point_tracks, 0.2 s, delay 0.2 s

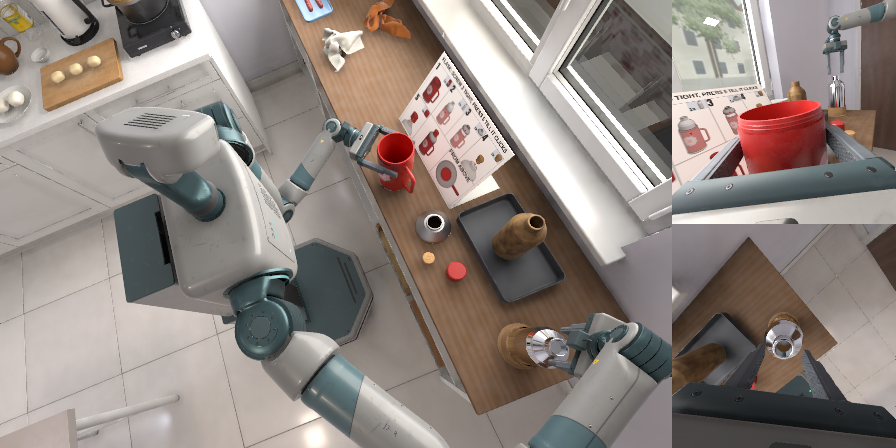R 516 282 778, 15 32 94, -49 85 -21, 68. L 217 -215 1114, 86 43 -28, -49 85 -21, 118. Base. Camera 1174, -15 -32 -94
0: (590.5, 348.3, 0.666)
1: (568.0, 329.2, 0.788)
2: (554.5, 364.7, 0.769)
10: (368.8, 143.8, 1.147)
11: (391.9, 174.5, 1.099)
12: (410.9, 140.3, 1.128)
base: (0.000, 0.000, 0.000)

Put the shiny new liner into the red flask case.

0: (585.8, 348.8, 0.685)
1: (563.5, 332.4, 0.806)
2: (552.2, 362.4, 0.790)
10: (368.8, 143.8, 1.147)
11: (392.6, 173.1, 1.100)
12: (410.2, 141.4, 1.127)
